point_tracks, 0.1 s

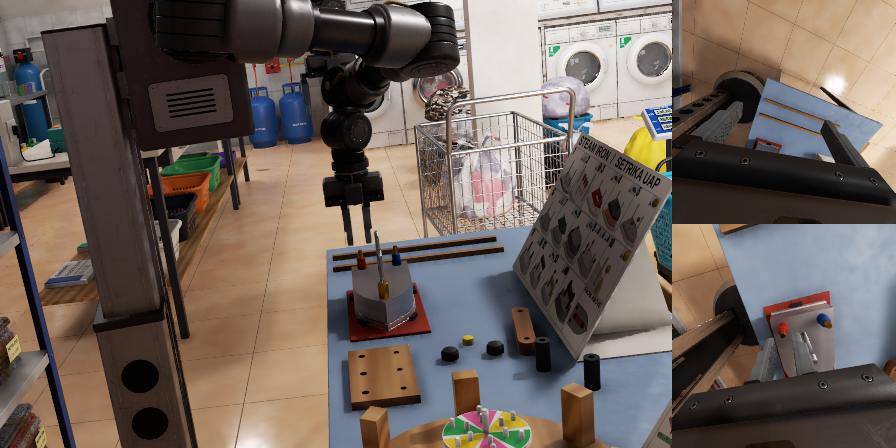R 44 26 1523, 12 95 28, 99 -12 -3, 23. L -1 -266 1804, 12 95 28, 98 -16 13, 110. Base. Camera 582, -12 -95 -28
0: (350.7, 175.9, 1.489)
1: (346.9, 237.8, 1.524)
2: (369.4, 235.1, 1.522)
10: (328.2, 52.4, 1.770)
11: (362.4, 101.9, 1.813)
12: (306.4, 109.9, 1.796)
base: (0.000, 0.000, 0.000)

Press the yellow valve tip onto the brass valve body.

0: (355.4, 151.9, 1.454)
1: (348.0, 216.4, 1.488)
2: (377.8, 212.4, 1.488)
10: (328.0, 52.4, 1.770)
11: (362.3, 101.8, 1.812)
12: (306.3, 109.9, 1.796)
